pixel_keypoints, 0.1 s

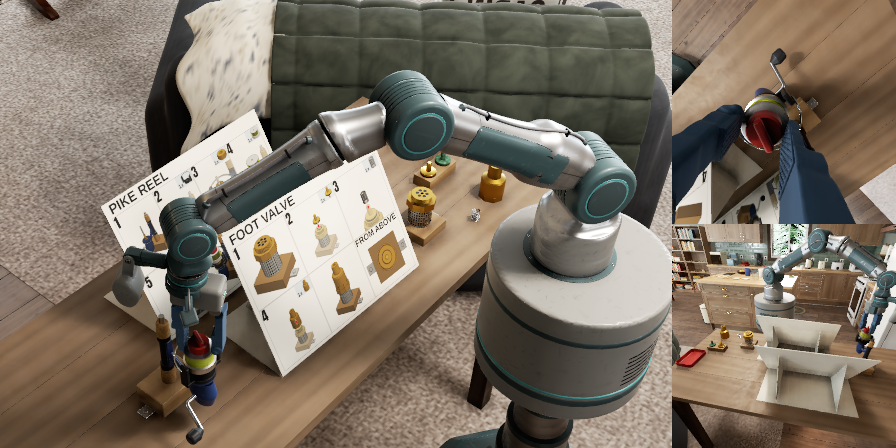R -249 193 1602, -11 74 66, -98 -17 3, 43. Base. Camera 1410, 3 -75 -66

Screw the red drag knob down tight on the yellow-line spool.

R352600497369672502333684487 B500500500
